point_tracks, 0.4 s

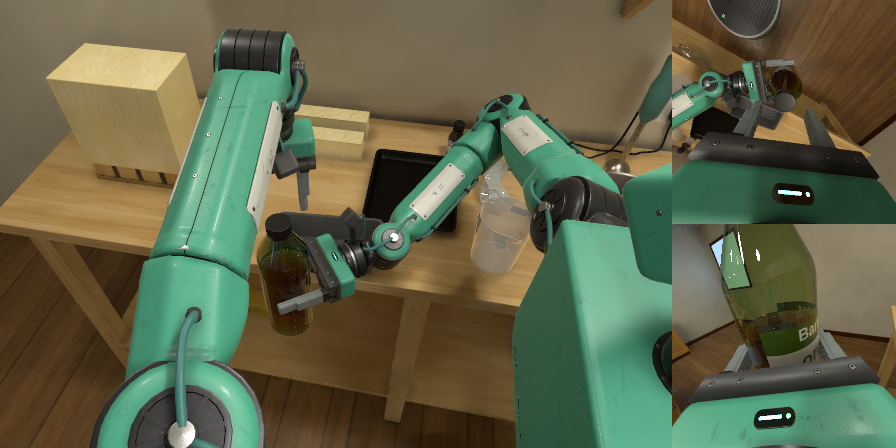R -99 103 801, -92 30 -26, -40 -68 62, 80. L -82 -29 665, 0 67 74, -99 12 -10, 63. Camera 893, -1 -67 -74
0: (341.1, 261.5, 0.832)
1: (285.6, 308.5, 0.770)
2: (266.0, 262.9, 0.832)
10: (265.8, 131.4, 0.576)
11: (245.3, 205.5, 0.661)
12: (305.2, 198.7, 0.669)

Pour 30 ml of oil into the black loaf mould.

0: (341.2, 261.1, 0.831)
1: (284.6, 305.7, 0.772)
2: (266.9, 264.6, 0.828)
10: (267.7, 146.7, 0.593)
11: (247.5, 216.9, 0.678)
12: (305.9, 210.1, 0.686)
